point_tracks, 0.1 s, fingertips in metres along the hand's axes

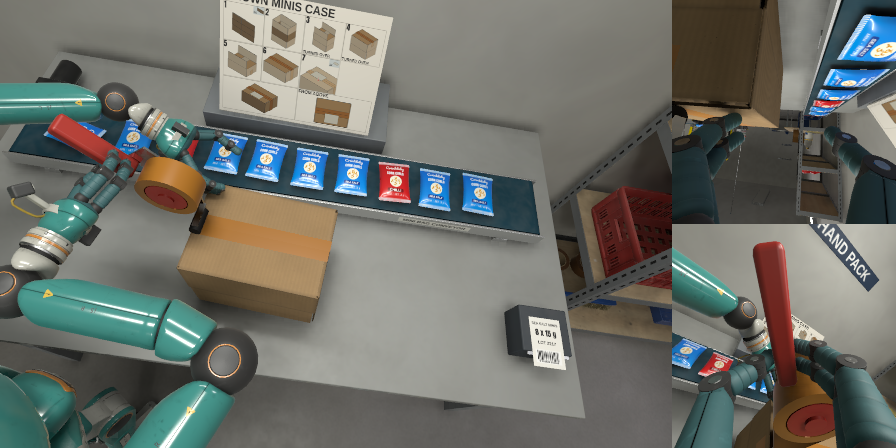R -369 -100 650, 29 -81 50, 82 -6 -56, 16, tips 0 -16 144, 12 15 146, -12 17 146. L -240 -122 860, 76 48 43, 24 -83 50, 90, tips 0 54 146, 12 -54 146, -12 -53 147. Base. Camera 1745, 11 -46 -88
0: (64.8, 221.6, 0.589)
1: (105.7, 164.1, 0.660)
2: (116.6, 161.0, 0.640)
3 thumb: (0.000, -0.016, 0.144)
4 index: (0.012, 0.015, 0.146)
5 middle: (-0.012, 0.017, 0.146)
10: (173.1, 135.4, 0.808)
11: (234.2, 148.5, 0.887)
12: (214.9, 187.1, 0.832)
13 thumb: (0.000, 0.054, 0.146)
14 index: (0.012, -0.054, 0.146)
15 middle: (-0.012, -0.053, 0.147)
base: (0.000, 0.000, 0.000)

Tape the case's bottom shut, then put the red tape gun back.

0: (51.9, 229.4, 0.596)
1: (92.8, 168.4, 0.658)
2: (97.1, 165.6, 0.644)
3 thumb: (0.000, 0.013, 0.129)
4 index: (0.012, -0.008, 0.135)
5 middle: (-0.012, -0.006, 0.135)
10: (174.0, 138.2, 0.815)
11: (234.4, 150.6, 0.895)
12: (215.3, 189.5, 0.842)
13 thumb: (0.000, 0.055, 0.146)
14 index: (0.012, -0.053, 0.147)
15 middle: (-0.012, -0.053, 0.146)
